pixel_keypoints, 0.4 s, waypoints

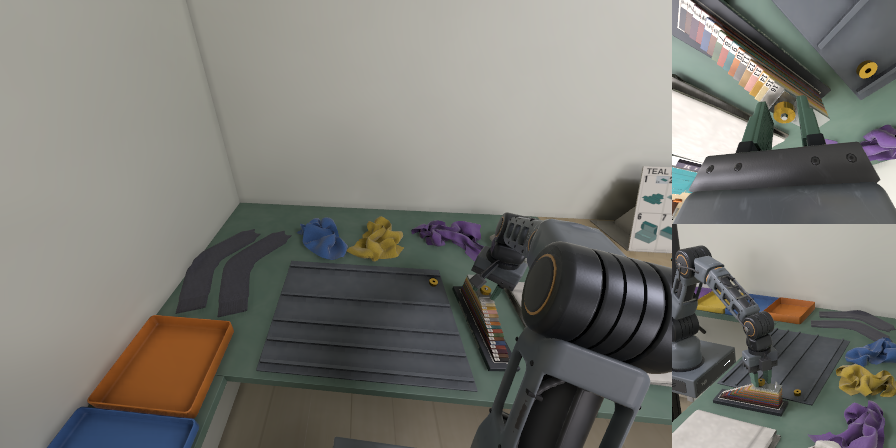R 393 167 656, 0 80 60, -72 -41 56, 32. Base. Camera 628, 0 -80 -60

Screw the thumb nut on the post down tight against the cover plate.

R667544500657601503640587497 B500500500
